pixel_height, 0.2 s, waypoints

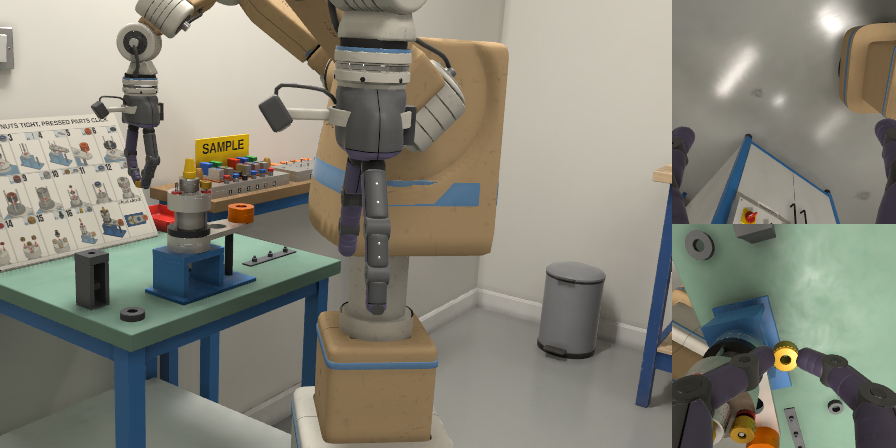R -330 271 1352, 1 100 0, -63 1 78, 13, tips 0 -14 146, 0 16 146. L 30 188 618, 0 100 0, -13 0 99, 126, tips 0 75 146, 0 -74 147. Base. Camera 473, 1 24 97, 100 -5 0

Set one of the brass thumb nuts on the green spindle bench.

R129194166501519501487t500510496i500486495 L360265285 B500500500
